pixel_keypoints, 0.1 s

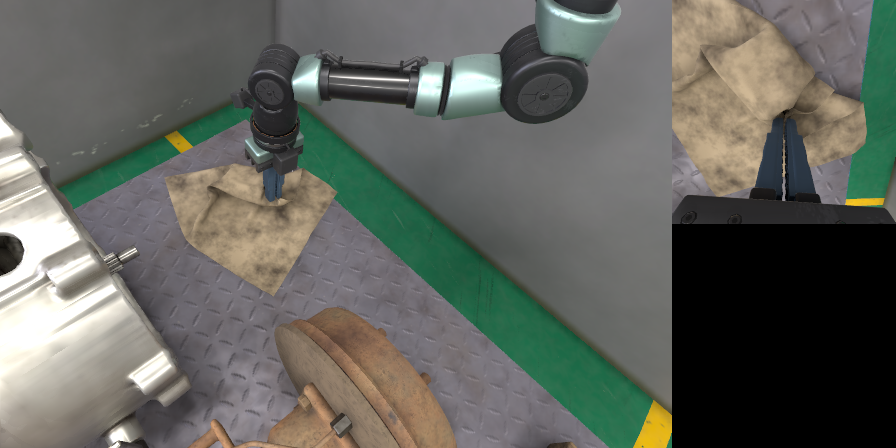R -110 -55 691, -15 53 84, 79 -45 42, 2. Camera 600, 15 -53 -84

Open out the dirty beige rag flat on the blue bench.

R428371511424444511432439508
